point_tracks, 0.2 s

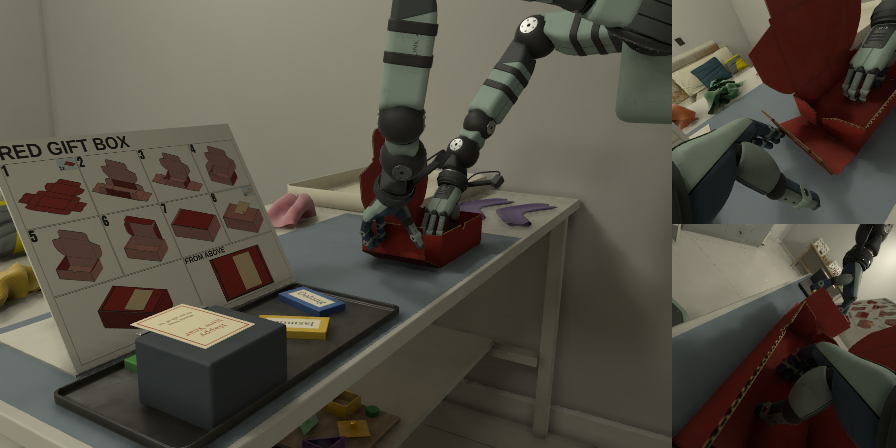R 224 38 1267, -1 97 23, -59 18 -79, 45, tips 13 6 104, 18 62 104, 4 64 104, -11 68 102. L 109 30 1066, 38 82 43, 69 6 -72, 81, tips 12 7 104, 17 -87 105, 4 -87 105, -11 -88 102. Base. Camera 1123, 1 -97 -23
0: (445.8, 184.1, 1.238)
1: (449.6, 237.9, 1.292)
2: (435.6, 244.4, 1.241)
3: (0.013, 0.006, 0.104)
4: (0.018, 0.062, 0.104)
5: (0.004, 0.064, 0.104)
6: (-0.011, 0.068, 0.102)
10: (373.0, 182.1, 1.014)
11: (420.2, 242.5, 1.029)
12: (376.4, 237.8, 1.102)
13: (0.012, 0.007, 0.104)
14: (0.017, -0.087, 0.105)
15: (0.004, -0.087, 0.105)
16: (-0.011, -0.088, 0.102)
base: (0.000, 0.000, 0.000)

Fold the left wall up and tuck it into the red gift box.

0: (447.2, 192.3, 1.244)
1: (451.1, 245.7, 1.296)
2: (437.9, 252.2, 1.248)
3: (0.013, 0.013, 0.104)
4: (0.018, 0.065, 0.105)
5: (0.004, 0.067, 0.105)
10: (380.7, 172.5, 1.016)
11: (423.6, 234.3, 1.032)
12: (384.4, 231.1, 1.096)
13: (0.012, 0.000, 0.105)
14: (0.017, -0.083, 0.105)
15: (0.004, -0.082, 0.105)
16: (-0.011, -0.081, 0.102)
